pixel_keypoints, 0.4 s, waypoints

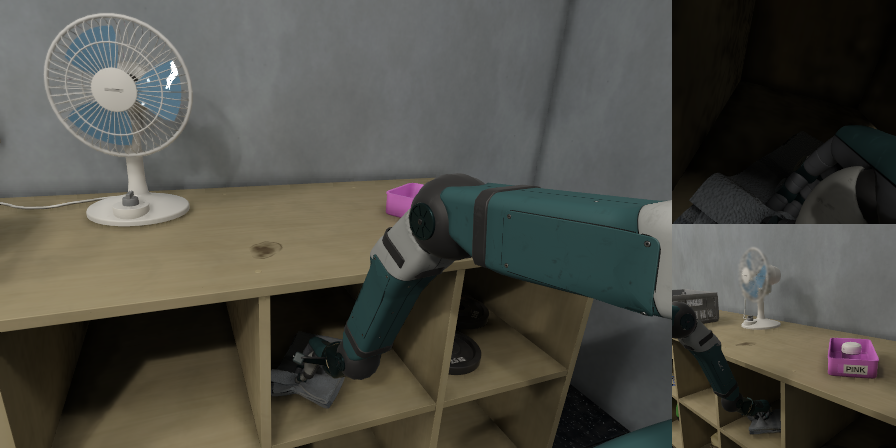R -77 327 915, -50 77 41, 0 -47 88, 5, tips 17 40 122, 20 59 125, 4 62 125. Camera 993, 4 -94 -34

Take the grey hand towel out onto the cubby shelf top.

R491666478464728481464717476t502523489i500481492m500490496
